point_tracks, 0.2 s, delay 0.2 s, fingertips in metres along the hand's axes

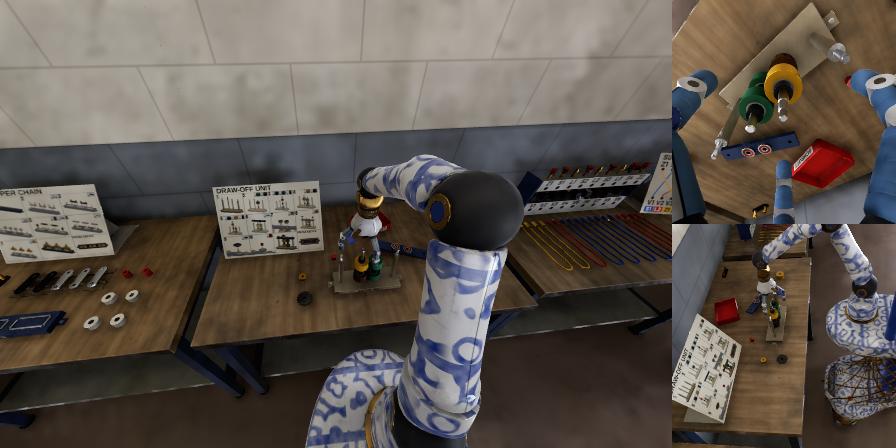R 90 77 739, 0 73 68, -44 -61 66, 125, tips 0 -70 147, 61 35 146, -61 35 146. Base. Camera 1622, 0 -73 -68
0: (365.9, 219.4, 0.657)
1: (374.5, 262.4, 0.691)
2: (351.7, 232.3, 0.786)
3 thumb: (0.000, -0.070, 0.147)
4 index: (0.061, 0.035, 0.146)
5 middle: (-0.061, 0.035, 0.146)
base: (0.000, 0.000, 0.000)

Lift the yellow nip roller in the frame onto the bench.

0: (365.2, 224.9, 0.672)
1: (371.8, 264.2, 0.714)
2: (352.9, 238.7, 0.794)
3 thumb: (0.000, -0.058, 0.147)
4 index: (0.050, 0.029, 0.146)
5 middle: (-0.050, 0.029, 0.146)
